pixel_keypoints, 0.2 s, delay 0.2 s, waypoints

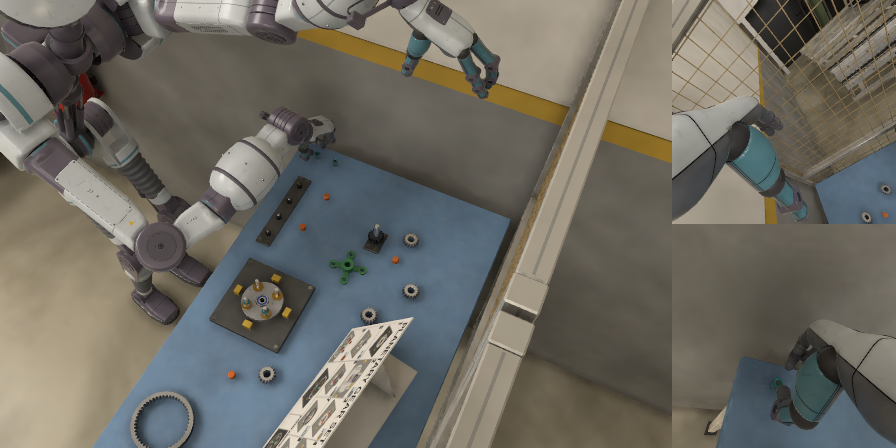R -54 -216 1835, 1 54 84, 70 -61 37, 17, tips 24 32 133, 25 84 136, 9 55 92. L 195 -260 1107, 16 45 88, -90 -30 32, 119, tips 21 14 152, 30 -130 154, 6 -130 154. Camera 1458, -1 -54 -84

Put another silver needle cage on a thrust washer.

R479357514478400514484392512t500505500i501494500m500500500 L607208500
